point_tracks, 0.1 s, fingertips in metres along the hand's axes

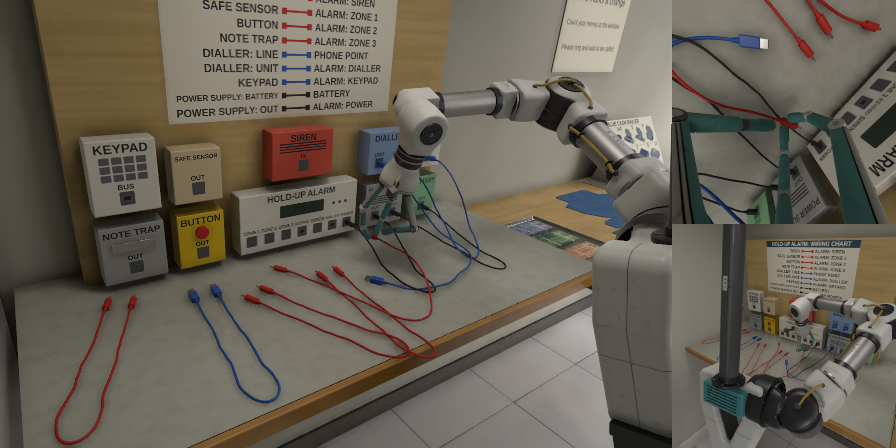R 90 26 1069, -28 75 59, -61 -62 50, 15, tips 0 -19 167, 10 6 201, -9 6 201. Base. Camera 495, 5 -92 -39
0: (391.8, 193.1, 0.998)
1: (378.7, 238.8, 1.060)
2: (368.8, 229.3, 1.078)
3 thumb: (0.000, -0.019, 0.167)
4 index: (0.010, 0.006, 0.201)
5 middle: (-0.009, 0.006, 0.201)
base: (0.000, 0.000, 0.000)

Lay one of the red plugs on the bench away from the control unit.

0: (405.8, 203.0, 1.013)
1: (391.5, 245.1, 1.081)
2: (386.5, 239.5, 1.093)
4 index: (-0.004, 0.004, 0.197)
5 middle: (0.005, 0.004, 0.196)
